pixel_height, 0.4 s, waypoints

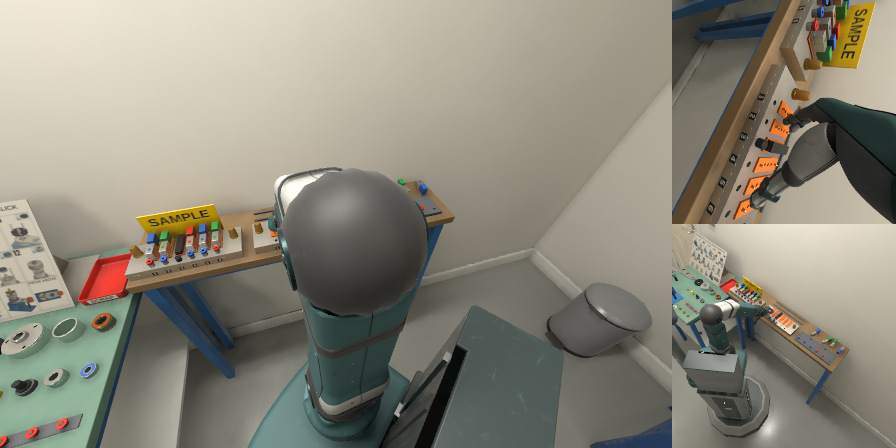R -116 529 537, 38 70 60, -92 21 33, 96, tips 15 -12 123, 24 105 124, 6 104 125. Base. Head -53 44. Camera 600, 0 69 72, 100 0 0

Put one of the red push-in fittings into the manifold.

R301222083498509504481t500514501i500486501m500488500 B500500500
